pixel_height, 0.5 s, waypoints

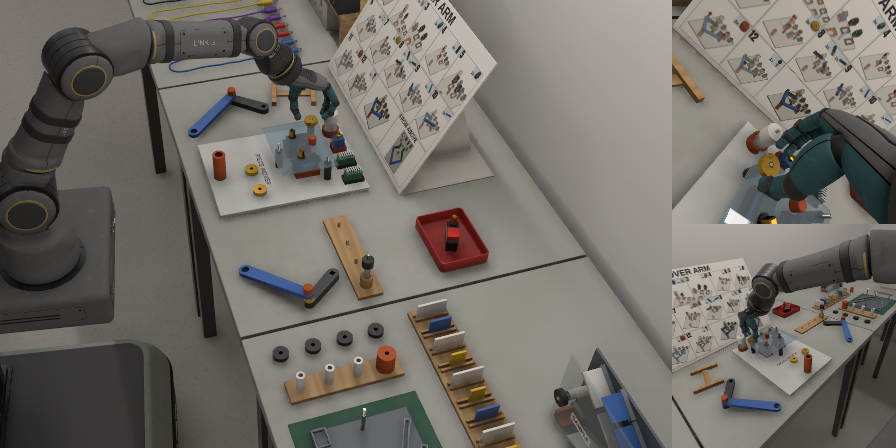R -7 1058 1352, 0 100 0, 97 0 25, 36, tips 13 15 104, 17 64 106, 3 63 105. Camera 1134, 3 71 71, 100 -4 0

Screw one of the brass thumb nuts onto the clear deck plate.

R311111078501403499499t500500500m500500500
